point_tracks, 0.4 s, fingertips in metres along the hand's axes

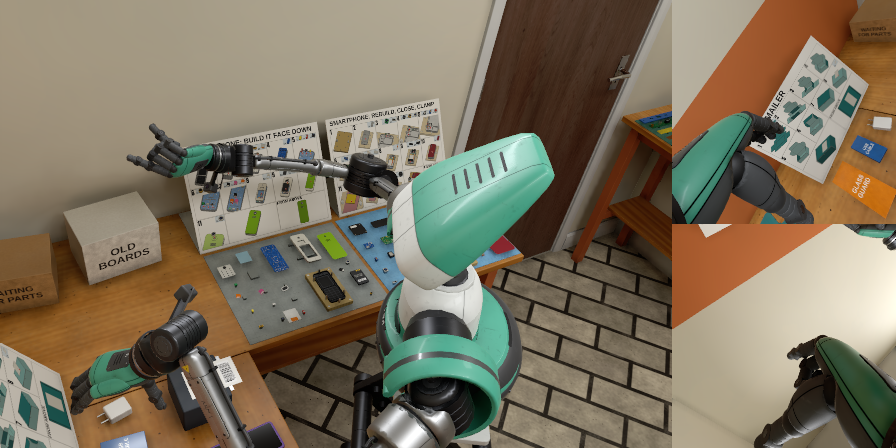R -396 -165 1330, -83 -50 -24, -16 62 -77, 72, tips 15 -12 123, 15 106 124, 6 43 75, -10 40 66, -21 39 60. L -337 276 1024, -10 76 65, 99 13 0, 96, tips 15 12 123, 21 -106 124, 4 -106 125, -13 -107 122, -28 -104 102. Base. Camera 2098, 11 -76 -64
0: (194.1, 173.0, 1.359)
1: (151.0, 131.0, 1.365)
2: (133.9, 154.6, 1.294)
3 thumb: (0.015, -0.012, 0.123)
4 index: (0.015, 0.106, 0.124)
5 middle: (0.006, 0.043, 0.075)
6 ring: (-0.010, 0.040, 0.066)
7 little: (-0.021, 0.039, 0.060)
10: (113.3, 349.7, 0.946)
11: (158.5, 402.4, 1.024)
12: (85.8, 392.6, 1.024)
13 thumb: (0.015, 0.012, 0.123)
14 index: (0.021, -0.106, 0.124)
15 middle: (0.004, -0.106, 0.125)
16 ring: (-0.013, -0.107, 0.122)
17 little: (-0.028, -0.104, 0.102)
base: (0.000, 0.000, 0.000)

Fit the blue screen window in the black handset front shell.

0: (194.1, 180.2, 1.431)
1: (161.9, 180.8, 1.518)
2: (136.8, 186.3, 1.434)
4 index: (0.016, 0.106, 0.124)
